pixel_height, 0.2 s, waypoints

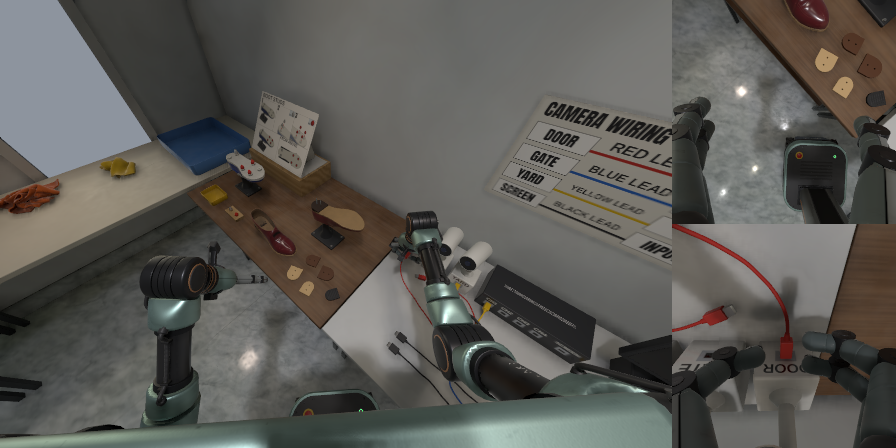R 261 707 455, 9 98 17, -80 -3 60, 29, tips 0 -24 129, 12 22 131, -12 22 131. L -269 551 275, -2 91 42, 100 0 6, 126, tips 0 75 145, 12 -74 147, -12 -74 147. Base. Camera 785, 0 76 65, 100 0 0

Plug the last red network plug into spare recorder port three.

R405256085500499502501t500500500m500500500 L234280235i500500500m500500500 B500500500
